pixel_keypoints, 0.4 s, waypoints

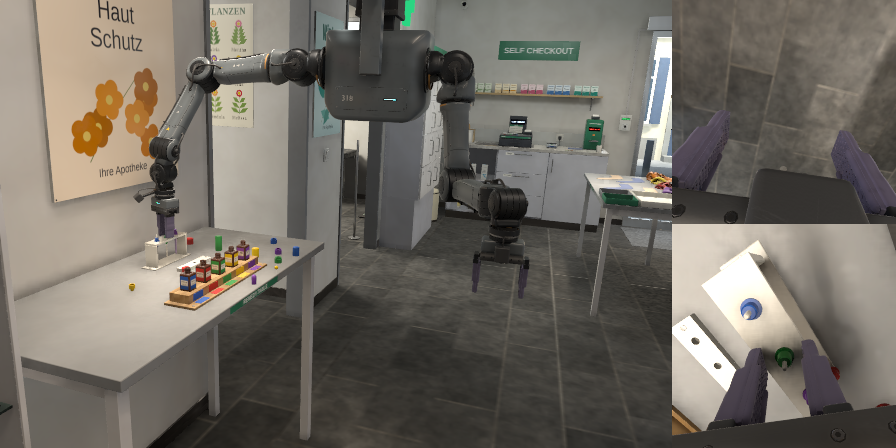R -578 31 1847, -3 97 24, -75 -18 63, 33. L 385 155 1292, -3 97 24, -96 -10 27, 94. Base. Camera 1473, 3 -97 -24

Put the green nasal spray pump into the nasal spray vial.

R329460500332513506329512495 L665523500 B500500500
